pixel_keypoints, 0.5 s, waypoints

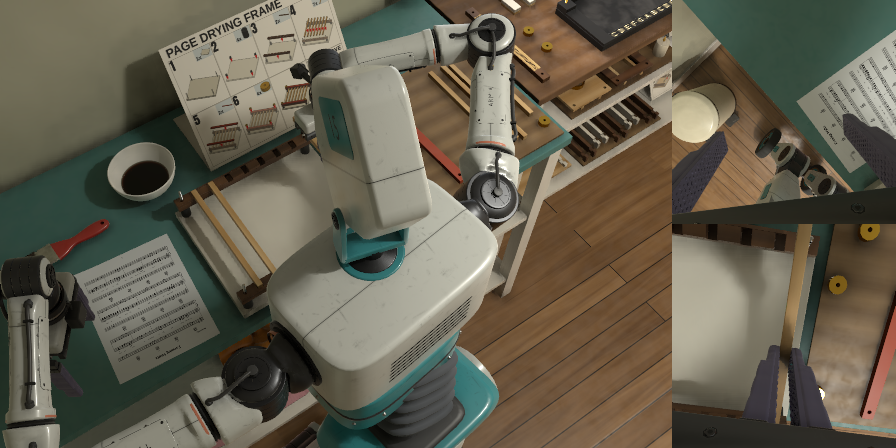R -13 -142 1646, 2 54 84, 83 -48 29, 11. L -437 219 1328, 2 55 84, -2 -84 55, 128. Base. Camera 1438, -2 -55 -84

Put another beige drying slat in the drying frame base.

R417411466418468469428460468 L223643500252631500238751500 B500500500
